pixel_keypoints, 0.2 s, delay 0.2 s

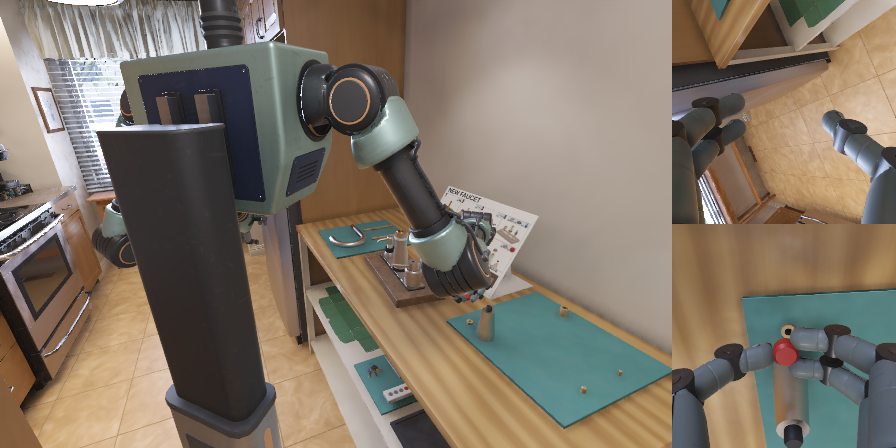R 374 219 924, 5 93 38, 93 -18 31, 9, tips 0 -15 129, 12 12 131, -12 11 130. L -291 30 1222, 20 41 89, -19 91 -37, 60, tips 0 39 145, 12 -38 147, -12 -38 146. Base. Camera 1498, -5 -93 -37

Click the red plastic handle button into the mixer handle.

R623527511617584515622581513t500502499i500497499m500499499 Lt500500500i500500500m500500500 B500500500
